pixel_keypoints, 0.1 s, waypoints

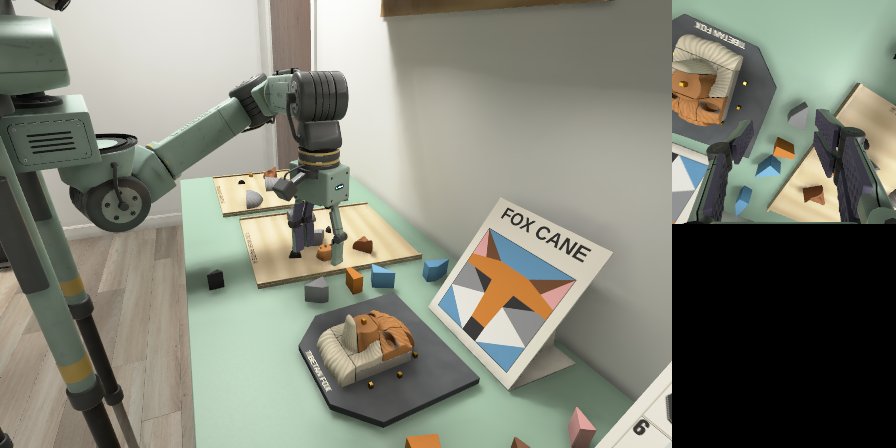R -28 40 638, -1 90 44, -75 -30 59, 66. Base. Camera 1311, 2 -89 -45

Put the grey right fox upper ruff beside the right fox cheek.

R479419615499518621460501594 B499499500
